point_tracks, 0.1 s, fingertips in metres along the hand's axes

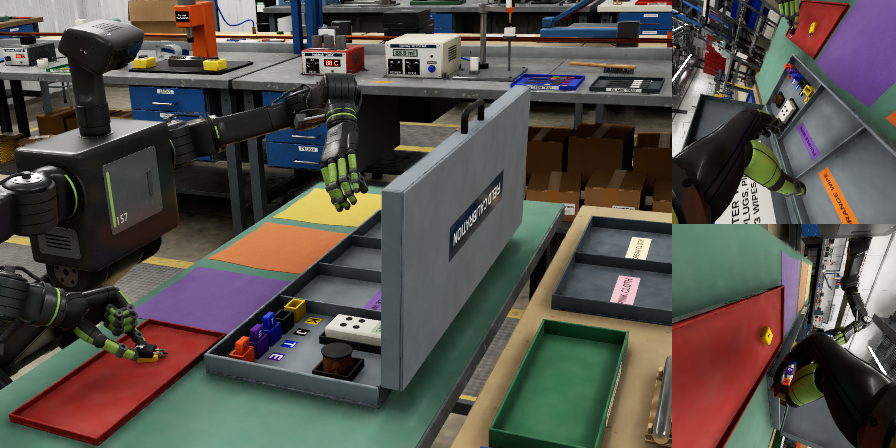R -318 196 1315, 79 60 8, 18 -35 92, 11, tips 15 28 124, 16 64 125, 7 45 63, -10 42 56, -22 42 51. L 31 -55 1607, 42 90 15, 42 -33 84, 90, tips 15 6 124, 21 -99 126, 4 -100 126, -13 -100 122, -28 -100 105. Base. Camera 679, -5 -94 -34
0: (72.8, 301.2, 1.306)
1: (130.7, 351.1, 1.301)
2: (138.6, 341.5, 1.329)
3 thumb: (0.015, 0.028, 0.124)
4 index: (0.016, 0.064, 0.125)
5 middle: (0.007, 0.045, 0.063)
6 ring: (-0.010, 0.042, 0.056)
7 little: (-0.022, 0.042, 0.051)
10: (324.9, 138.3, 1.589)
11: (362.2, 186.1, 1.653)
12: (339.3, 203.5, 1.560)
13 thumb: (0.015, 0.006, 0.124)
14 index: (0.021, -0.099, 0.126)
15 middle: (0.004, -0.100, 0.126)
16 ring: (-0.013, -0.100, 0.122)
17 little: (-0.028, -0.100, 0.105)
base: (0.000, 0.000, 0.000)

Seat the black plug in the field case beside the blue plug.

0: (81.6, 287.4, 1.298)
1: (139.9, 337.9, 1.307)
2: (144.6, 331.2, 1.325)
3 thumb: (0.016, 0.039, 0.122)
4 index: (0.017, 0.053, 0.122)
6 ring: (-0.010, 0.043, 0.056)
7 little: (-0.021, 0.042, 0.051)
10: (324.9, 138.2, 1.589)
11: (362.1, 186.1, 1.653)
12: (339.2, 203.5, 1.560)
13 thumb: (0.015, 0.005, 0.124)
14 index: (0.021, -0.098, 0.126)
16 ring: (-0.013, -0.099, 0.122)
